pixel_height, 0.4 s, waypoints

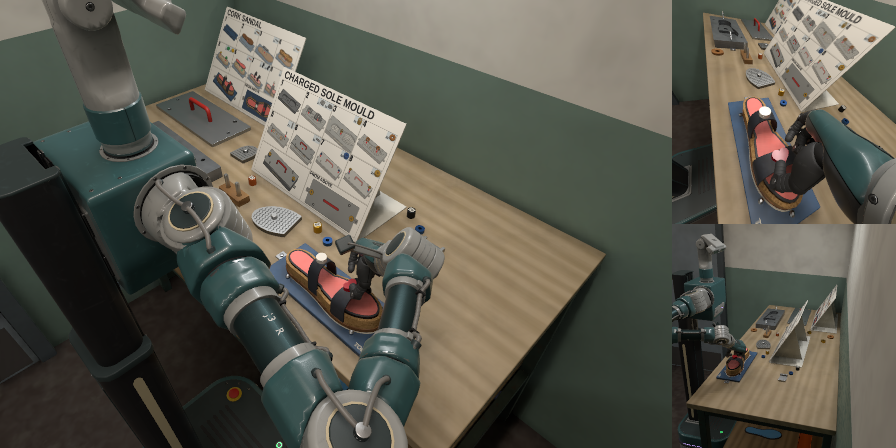R 25 677 574, -37 93 -1, -4 0 100, 18, tips 17 23 107, 17 70 108, 6 43 74, -10 40 66, -22 39 60. Base. Camera 772, 0 68 74, 100 1 0

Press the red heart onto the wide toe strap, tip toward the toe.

R348282092500500500493t500503500i500492500m500500499r500500499l500500500 B500500500
